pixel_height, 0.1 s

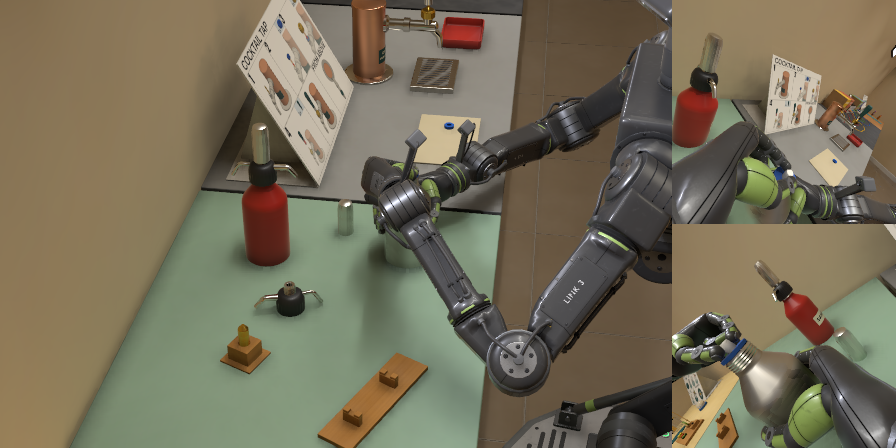R 102 1136 1625, -19 14 -97, -98 -1 19, 67, tips 15 6 124, 21 87 125, 4 88 125, -13 89 121, -28 92 108. L 101 1034 1633, 51 40 76, 83 0 -55, 0, tips 15 -36 124, 16 -57 125, 7 -45 63, -10 -43 56, -22 -42 51. Base. Camera 1226, -1 57 82, 100 2 0

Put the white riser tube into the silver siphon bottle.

R405219089500500499485t502547490i500477498m500486497r500492499l500494502 L405169190500500500499t501496499i501505498m500500500r500500500l501501501
